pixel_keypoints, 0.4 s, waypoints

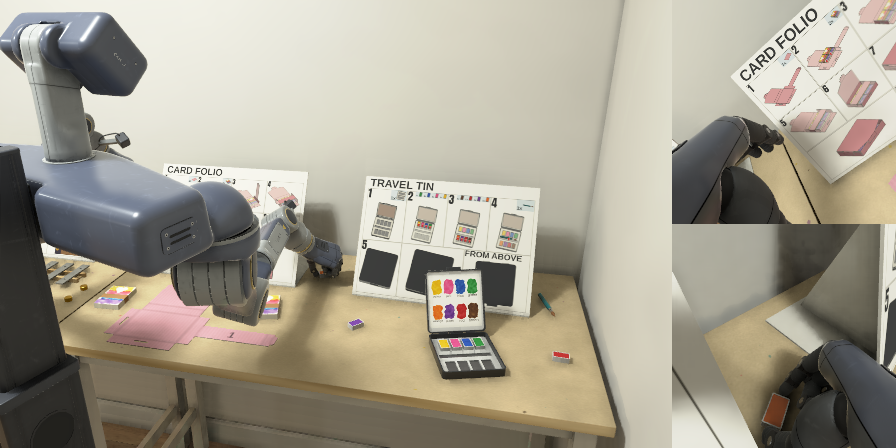R -28 126 1506, -3 70 72, 99 -6 10, 20, tips 15 23 124, 15 72 125, 7 43 74, -10 41 66, -21 39 59. L -519 -65 1407, 2 93 37, -30 36 -89, 96, tips 15 12 123, 21 -106 124, 4 -106 125, -13 -107 122, -28 -104 102. Base. Camera 695, -2 -93 -37

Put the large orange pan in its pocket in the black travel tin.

R490524500485570501492569499t501512498i501487498m500500497r500500497l500500498 L283389500 B500500500
